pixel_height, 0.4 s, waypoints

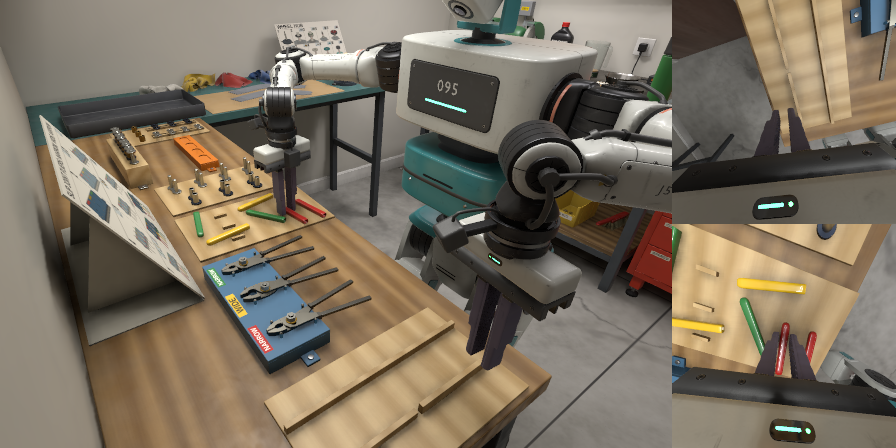R -120 501 886, 0 100 0, 71 0 70, 20. L 189 408 357, 0 100 0, -47 0 88, 15. Base. Camera 521, 0 53 85, 100 -1 0

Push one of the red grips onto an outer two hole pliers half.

R285202034500500500481 L483350113500499500500 B500500500
